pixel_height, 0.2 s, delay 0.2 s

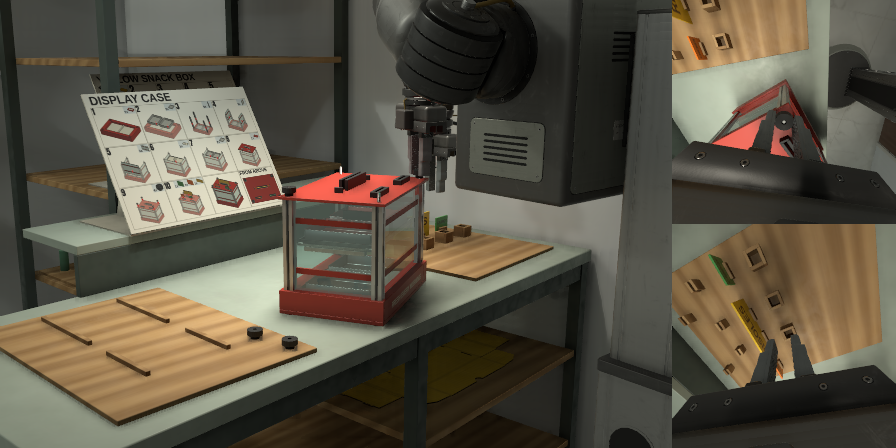R 226 307 1756, 0 100 0, 62 0 -78, 20. L 159 225 1482, 0 100 0, 44 0 -90, 24. Base. Camera 454, 0 22 98, 100 0 0

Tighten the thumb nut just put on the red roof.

R434185147 L418168228501605500476
